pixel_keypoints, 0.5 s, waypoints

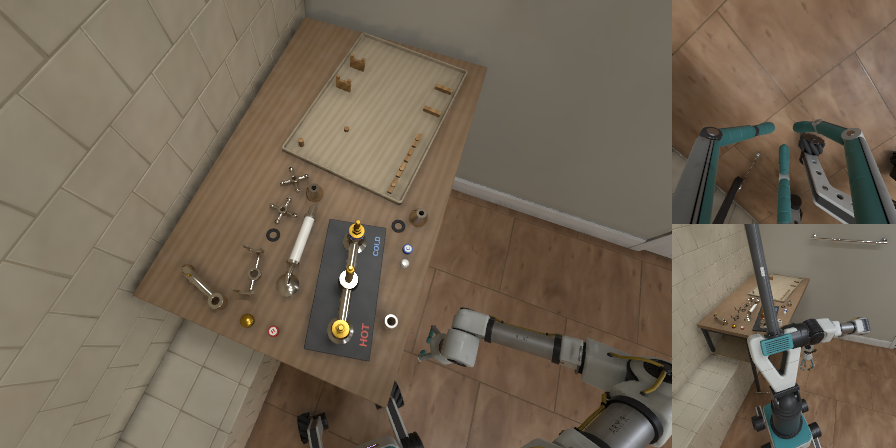R 320 425 1068, 1 37 93, 0 93 -37, 30, tips 0 -21 200, 19 11 200, -19 11 199. Base. Camera 1480, 0 -36 -93

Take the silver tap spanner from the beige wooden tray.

R552692600542677590543703589t500500500i500500500m500500500 B500500500
